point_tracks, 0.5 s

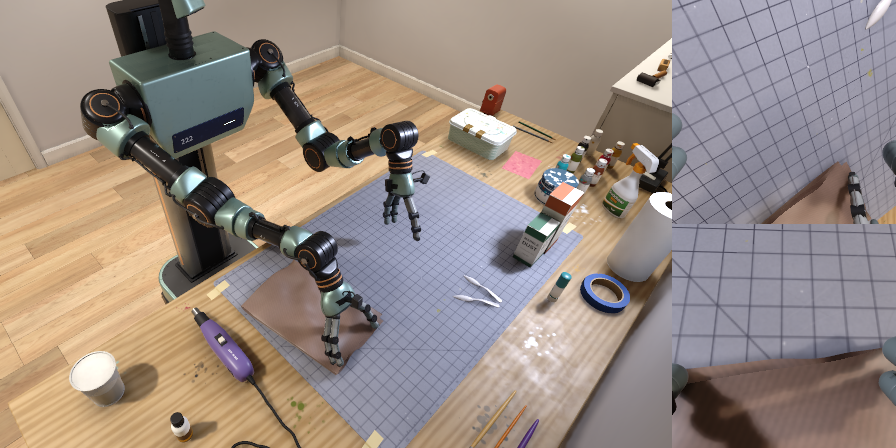R 45 268 1006, 37 89 26, -67 45 -59, 121, tips 0 -69 145, 12 68 146, -12 68 146. L 175 6 1143, 9 94 34, 35 29 -89, 124, tips 0 71 145, 12 -70 146, -12 -70 147. Camera 916, 4 -72 -70
0: (335.3, 295.0, 0.975)
1: (373.5, 321.6, 1.047)
2: (334.0, 358.5, 0.964)
3: (0.000, -0.069, 0.145)
4: (0.012, 0.068, 0.146)
5: (-0.012, 0.068, 0.146)
10: (400.0, 180.9, 1.101)
11: (415.7, 233.9, 1.078)
12: (389.1, 217.4, 1.207)
13: (0.000, 0.071, 0.145)
14: (0.012, -0.070, 0.146)
15: (-0.012, -0.070, 0.147)

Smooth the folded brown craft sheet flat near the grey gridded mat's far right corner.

0: (335.5, 296.6, 0.978)
1: (373.2, 323.3, 1.050)
2: (334.1, 359.9, 0.967)
3: (0.000, -0.069, 0.146)
4: (0.012, 0.068, 0.147)
10: (400.0, 180.9, 1.101)
11: (415.7, 233.9, 1.079)
12: (389.1, 217.5, 1.207)
15: (-0.012, -0.070, 0.146)
